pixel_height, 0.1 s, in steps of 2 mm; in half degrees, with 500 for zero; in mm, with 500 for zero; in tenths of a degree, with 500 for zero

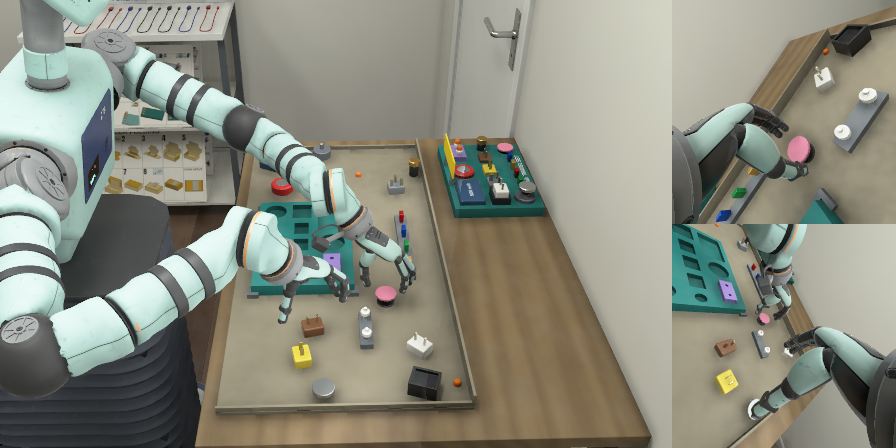R -45 722 782, 0 100 0, 84 0 54, 81, tips 13 -10 103, 18 89 104, 3 89 105. L 79 818 940, 4 100 0, -97 4 23, 51, tips 13 -8 105, 18 -71 106, 3 -71 105. Base. Camera 1670, -1 59 81, 100 1 0

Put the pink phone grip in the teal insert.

R311304474t500500500 L384286422499501500501t500500500i500500500m500500500 B500500500
